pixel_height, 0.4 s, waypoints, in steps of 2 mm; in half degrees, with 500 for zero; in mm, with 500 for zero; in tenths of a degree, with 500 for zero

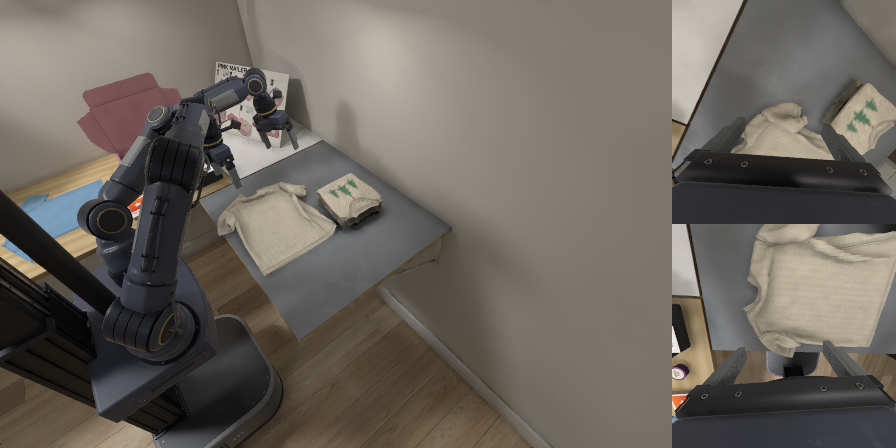R -388 607 801, 5 100 -3, 71 -5 -70, 110. L -237 614 977, 18 98 -4, 89 -18 -41, 110. Base. Camera 1582, -5 73 69, 100 7 0

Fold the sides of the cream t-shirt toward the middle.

R228175495502496505501 L283142491506495501500 B500501500
